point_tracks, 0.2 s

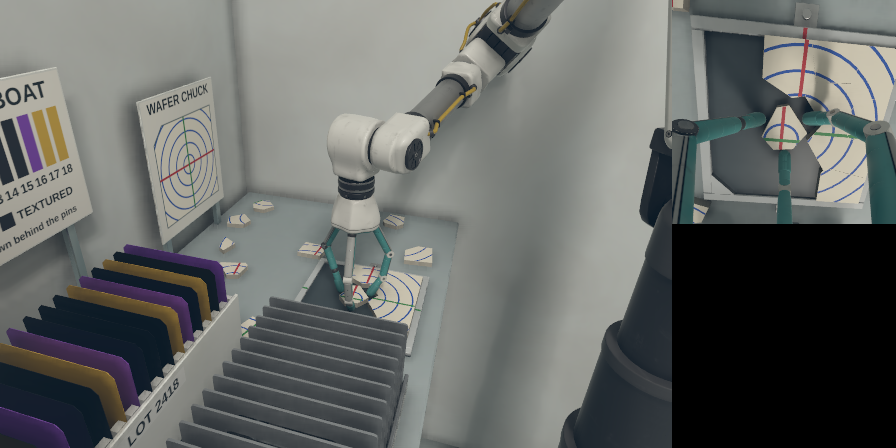R 33 128 873, 0 88 47, 74 31 -59, 49, tips 0 -31 199, 27 16 199, -27 16 199. Base. Camera 1337, 1 -88 -47
0: (354.2, 236.0, 0.817)
1: (338.8, 285.5, 0.893)
2: (367.8, 300.7, 0.852)
3: (0.000, -0.031, 0.199)
4: (0.027, 0.016, 0.199)
5: (-0.027, 0.016, 0.199)
base: (0.000, 0.000, 0.000)

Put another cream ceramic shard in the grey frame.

0: (345.7, 236.3, 0.814)
1: (341.4, 284.4, 0.897)
2: (367.8, 299.2, 0.848)
4: (0.028, 0.016, 0.199)
